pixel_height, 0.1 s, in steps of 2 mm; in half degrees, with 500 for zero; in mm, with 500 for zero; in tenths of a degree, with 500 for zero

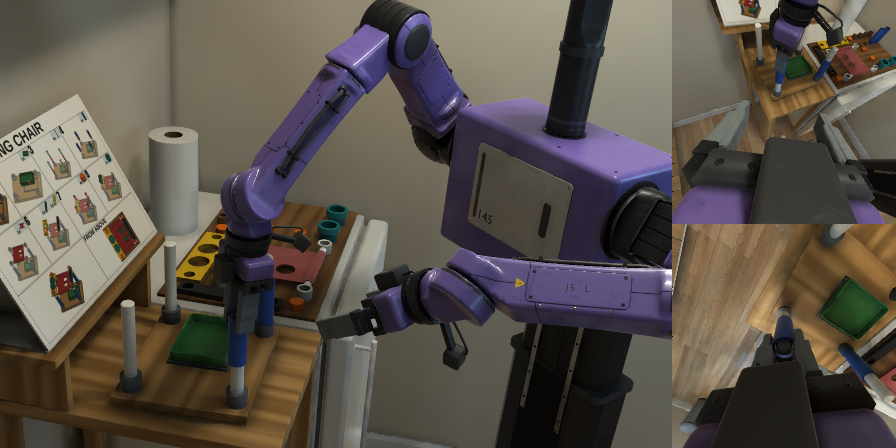R -100 702 1071, -7 100 -5, -55 0 83, 29. L 68 595 940, -61 57 55, 67 0 75, 94. Base. Camera 1735, 3 44 90, 100 -7 0

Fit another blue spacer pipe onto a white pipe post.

R237333503500500500471 L352313570 B500500500
